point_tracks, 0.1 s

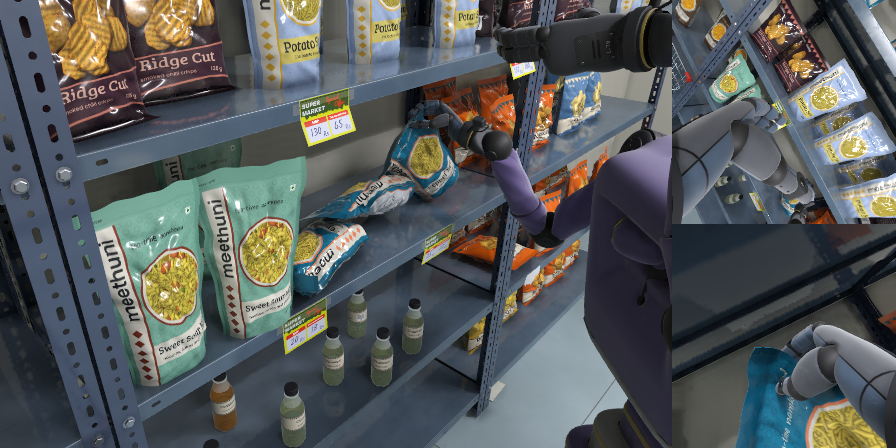R 188 -255 1277, -100 9 1, -6 -83 56, 0, tips 7 26 106, 26 42 107, 7 42 107. L 259 -243 667, -5 -44 90, 95 -31 -10, 83, tips 17 11 104, 26 -92 107, 7 -92 107. Camera 1547, -1 -89 -46
0: (464.1, 111.6, 1.275)
1: (414.4, 119.0, 1.271)
2: (413.1, 113.0, 1.282)
3: (0.007, 0.026, 0.106)
4: (0.026, 0.042, 0.107)
5: (0.007, 0.042, 0.107)
10: (588.3, 41.0, 0.559)
11: (584.1, 13.3, 0.661)
12: (502.7, 41.7, 0.672)
13: (0.017, 0.011, 0.104)
14: (0.026, -0.092, 0.107)
15: (0.007, -0.092, 0.107)

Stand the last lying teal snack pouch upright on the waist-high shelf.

0: (462.2, 105.3, 1.303)
1: (413.5, 107.3, 1.293)
2: (412.6, 102.3, 1.306)
3: (0.020, 0.061, 0.092)
4: (0.026, 0.023, 0.095)
5: (0.007, 0.030, 0.101)
10: (588.7, 40.9, 0.559)
11: (584.5, 13.3, 0.661)
12: (503.0, 41.7, 0.672)
